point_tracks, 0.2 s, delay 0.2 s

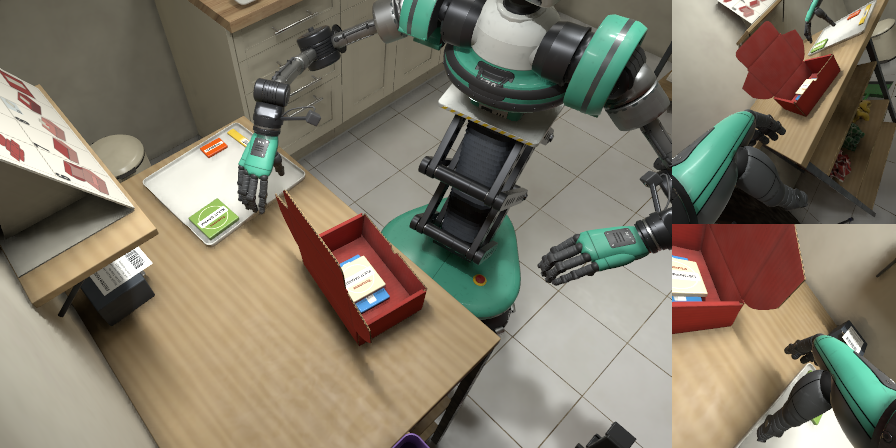R -151 -79 1137, 4 59 81, -36 76 -54, 96, tips 15 -12 123, 21 106 124, 4 106 125, -13 106 121, -28 104 102. L 435 83 921, -23 60 77, 97 10 21, 83, tips 15 2 124, 21 -96 126, 4 -95 126, -12 -96 121, -28 -97 106. Base. Camera 1785, -3 -60 -80
0: (261.4, 152.0, 1.040)
1: (280.0, 171.2, 1.168)
2: (258.4, 207.5, 1.105)
3: (0.015, -0.012, 0.123)
4: (0.021, 0.106, 0.124)
5: (0.004, 0.106, 0.125)
6: (-0.013, 0.106, 0.121)
7: (-0.028, 0.104, 0.102)
10: (609.2, 229.1, 0.829)
11: (591.3, 269.4, 0.931)
12: (543.0, 265.0, 0.910)
13: (0.015, 0.002, 0.124)
14: (0.021, -0.096, 0.126)
15: (0.004, -0.095, 0.126)
16: (-0.012, -0.096, 0.121)
17: (-0.028, -0.097, 0.106)
base: (0.000, 0.000, 0.000)

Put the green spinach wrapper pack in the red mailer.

0: (216.6, 163.2, 1.058)
1: (245.4, 183.8, 1.180)
2: (209.9, 214.4, 1.127)
3: (0.015, -0.013, 0.123)
5: (0.004, 0.105, 0.125)
7: (-0.029, 0.104, 0.103)
10: (609.2, 229.3, 0.829)
11: (591.3, 269.6, 0.931)
12: (542.9, 265.1, 0.910)
13: (0.015, 0.003, 0.124)
